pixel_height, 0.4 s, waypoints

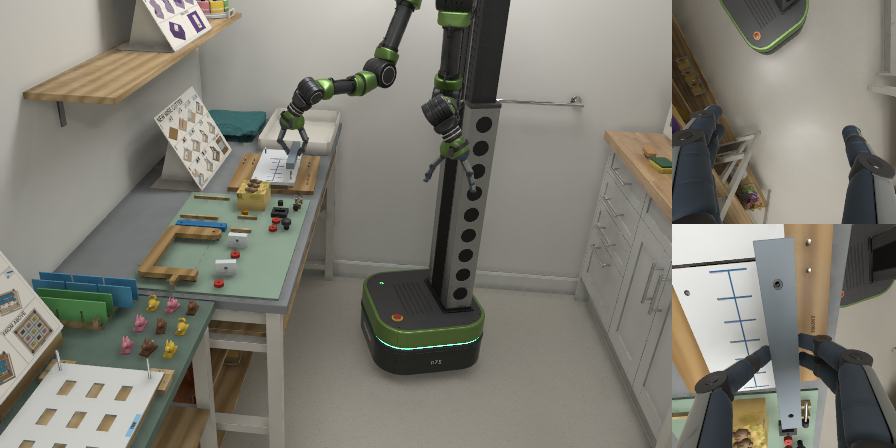R -132 832 2189, 5 100 0, 100 -5 -5, 23, tips 0 -20 145, 12 20 146, -12 20 146. L 380 782 1818, -1 100 6, 88 4 -47, 126, tips 0 75 145, 12 -74 147, -12 -74 147. Base. Camera 949, 1 46 89, 100 -3 0

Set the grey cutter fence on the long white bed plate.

R293153104499500502486t500519492i500483494m500482493 L449181167 B500500500
